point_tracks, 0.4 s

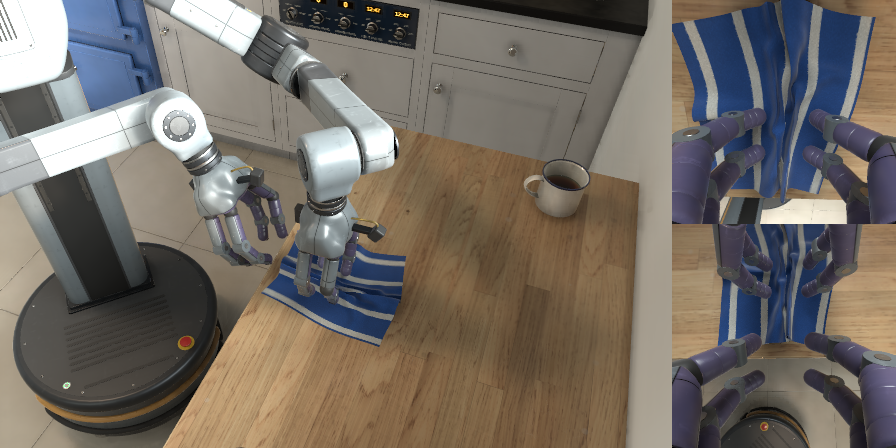R -127 35 1051, 44 73 53, -35 68 -65, 44, tips 22 -32 176, 22 31 176, -22 31 176, -22 -31 176. L -13 91 1041, 0 69 72, -34 68 -65, 44, tips 22 35 177, 22 -28 177, -22 -30 177, -22 31 177. Camera 1757, 0 -69 -73
0: (225.2, 191.4, 0.987)
1: (269.6, 230.7, 1.072)
2: (254.0, 256.4, 1.030)
3: (0.022, -0.032, 0.176)
4: (0.022, 0.031, 0.176)
5: (-0.022, 0.031, 0.176)
6: (-0.022, -0.031, 0.176)
10: (326.4, 228.2, 0.954)
11: (320.6, 289.6, 1.020)
12: (333.7, 262.3, 1.061)
13: (0.022, 0.035, 0.177)
14: (0.022, -0.028, 0.177)
15: (-0.022, -0.030, 0.177)
16: (-0.022, 0.031, 0.177)

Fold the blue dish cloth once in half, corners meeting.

0: (225.0, 191.1, 0.987)
1: (269.4, 230.5, 1.072)
2: (253.9, 256.1, 1.030)
6: (-0.022, -0.032, 0.176)
10: (317.1, 222.2, 0.957)
11: (308.6, 290.3, 1.014)
12: (328.2, 250.6, 1.075)
13: (0.022, 0.047, 0.176)
14: (0.022, -0.046, 0.176)
15: (-0.022, -0.046, 0.176)
16: (-0.022, 0.047, 0.176)
